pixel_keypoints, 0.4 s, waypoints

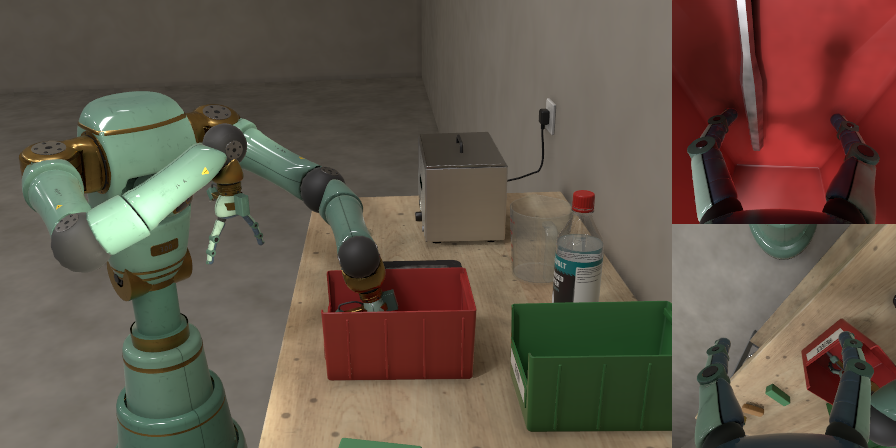R -161 40 1168, 5 93 38, 74 -28 61, 83, tips 0 -50 96, 0 49 97. L 87 206 1206, 29 89 34, 6 -37 93, 75, tips 0 43 96, 0 -42 96. Camera 1562, -5 -93 -38

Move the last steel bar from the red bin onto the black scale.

R392431500 L532597486551677473552705501t500480489i500520489
